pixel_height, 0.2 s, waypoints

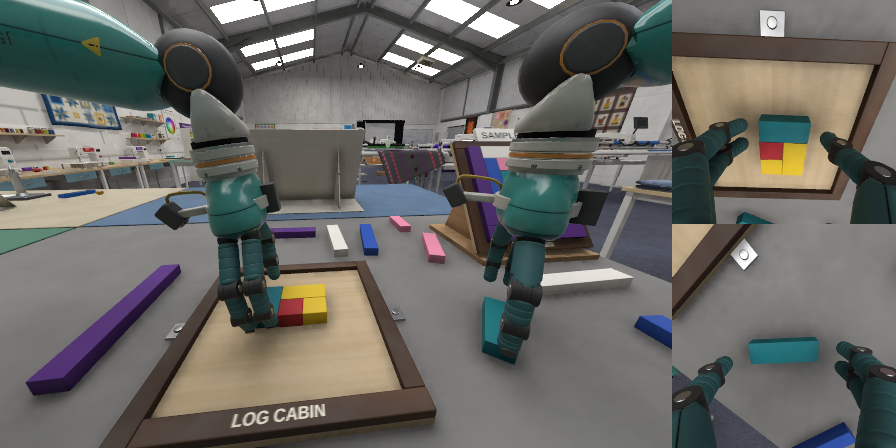R 197 170 218, 0 100 0, 53 0 85, 114, tips 0 -66 146, 12 65 147, -12 65 147. L -89 175 242, 15 99 2, -10 0 100, 79, tips 0 49 146, 12 -47 147, -12 -47 147. Base. Camera 217, 0 33 94, 100 0 0

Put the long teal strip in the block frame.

R504298047500500500501t500500500i500500500m500500500 L265282053500500500501t500500500i500500500m500500500
